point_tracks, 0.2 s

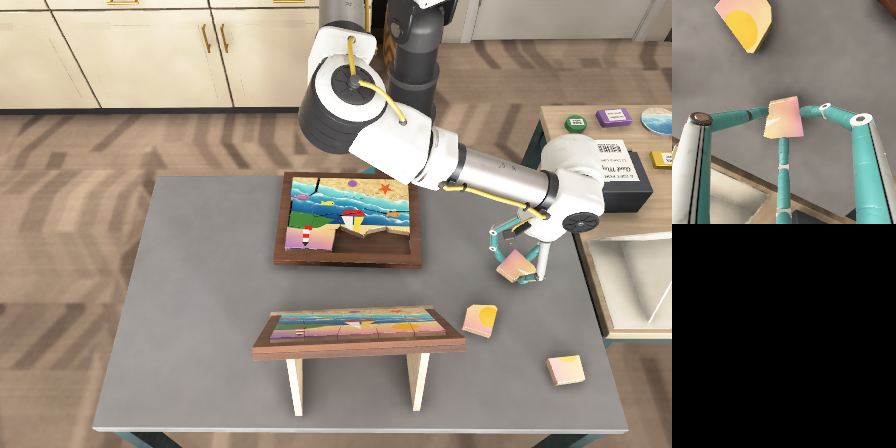R 352 78 1008, 2 56 83, -5 -83 56, 47, tips 0 -30 199, 26 15 199, -25 14 199. Base. Camera 1734, -2 -56 -83
0: (535.6, 229.1, 0.908)
1: (521.3, 278.4, 0.989)
2: (513.0, 248.4, 1.026)
3: (0.000, -0.030, 0.199)
4: (0.026, 0.015, 0.199)
5: (-0.025, 0.014, 0.199)
base: (0.000, 0.000, 0.000)

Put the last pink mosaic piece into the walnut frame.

0: (532.2, 220.7, 0.891)
1: (518.3, 268.0, 0.976)
2: (509.1, 244.5, 1.005)
3: (0.000, -0.026, 0.198)
4: (0.021, 0.012, 0.197)
5: (-0.019, 0.010, 0.198)
